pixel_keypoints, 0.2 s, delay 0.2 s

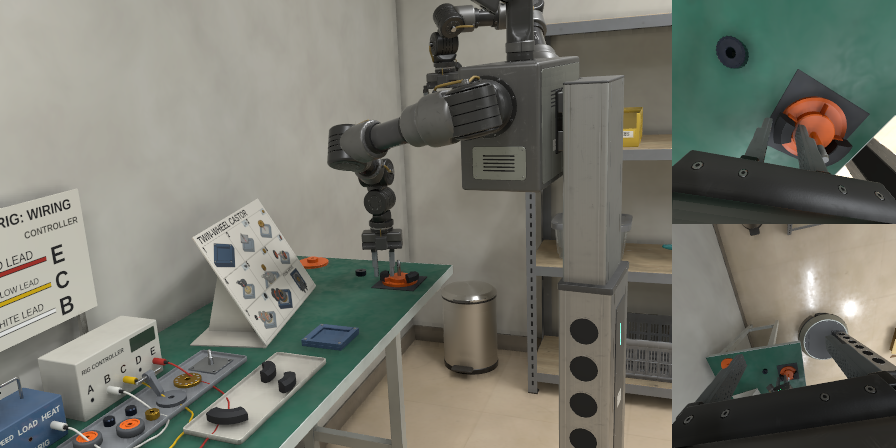R 350 -356 2165, 8 97 23, 92 2 -38, 110. L 138 136 1950, 8 97 23, 99 -4 -17, 33. Base. Camera 631, -8 -97 -23

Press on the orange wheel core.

R607273500 L542487492555548491534549494 B500500500
